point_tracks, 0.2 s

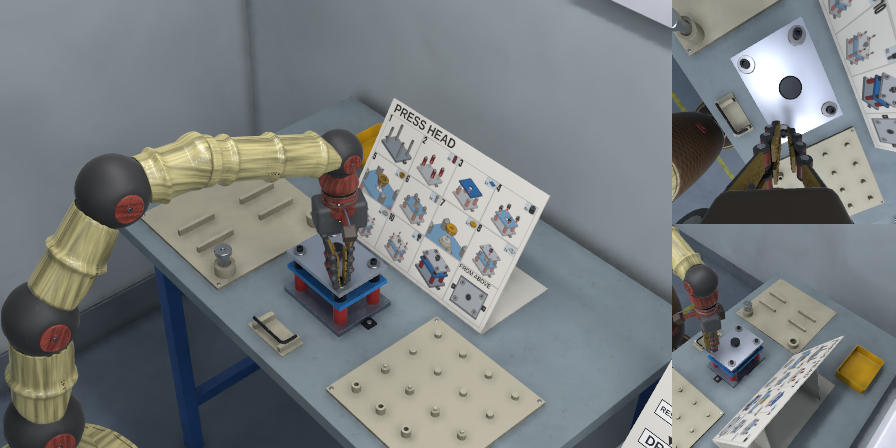R 8 91 1952, 1 76 65, 97 -18 19, 10. Base. Camera 1470, -1 -76 -65
0: (338.6, 223.1, 1.874)
1: (331.4, 273.6, 1.949)
2: (347.0, 270.6, 1.955)
base: (0.000, 0.000, 0.000)

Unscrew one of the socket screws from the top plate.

0: (338.5, 223.4, 1.874)
1: (333.8, 276.1, 1.945)
2: (344.4, 269.0, 1.959)
